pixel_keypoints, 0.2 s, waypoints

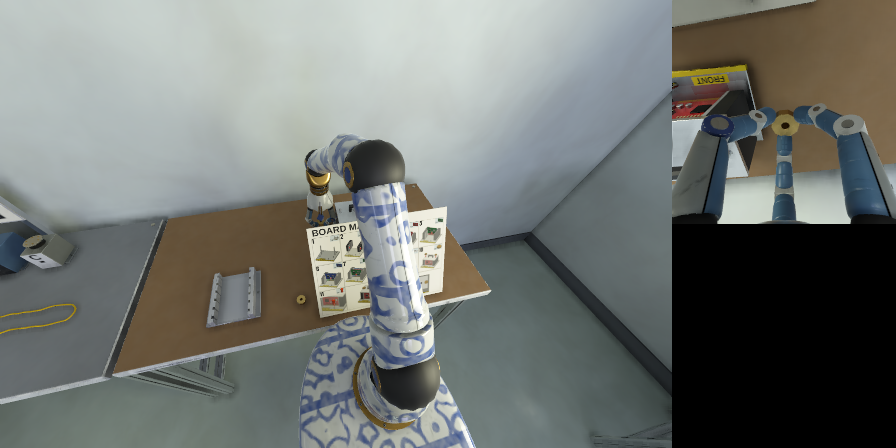R -54 -10 847, -1 66 75, -90 -34 28, 24, tips 0 -18 146, 18 10 146, -18 11 146. Base. Camera 1595, 0 -66 -75

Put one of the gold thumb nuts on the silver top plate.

R493441499498481502490477496t500515493i481490490m518489490 B500500500
